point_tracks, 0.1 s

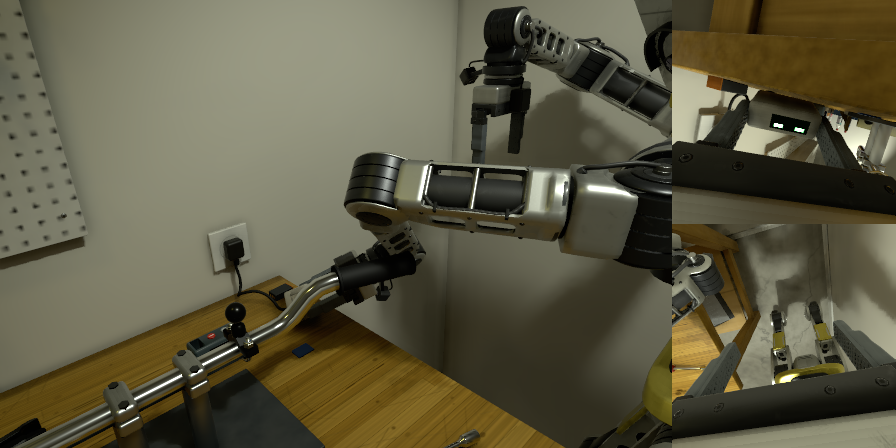R 295 -130 790, 6 93 37, 76 -28 59, 110. L -51 144 832, -89 45 -2, 21 38 -90, 76. Camera 1370, -6 -93 -37
0: (501.7, 83.3, 0.745)
1: (475.9, 158.9, 0.752)
2: (514.3, 145.6, 0.828)
10: (364.2, 269.4, 0.835)
11: (312.8, 311.4, 0.789)
12: (305.1, 284.8, 0.876)

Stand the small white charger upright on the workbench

0: (501.4, 83.6, 0.746)
1: (475.6, 159.1, 0.752)
2: (514.1, 145.8, 0.829)
10: (365.5, 272.5, 0.839)
11: (314.3, 314.0, 0.795)
12: (306.9, 288.5, 0.878)
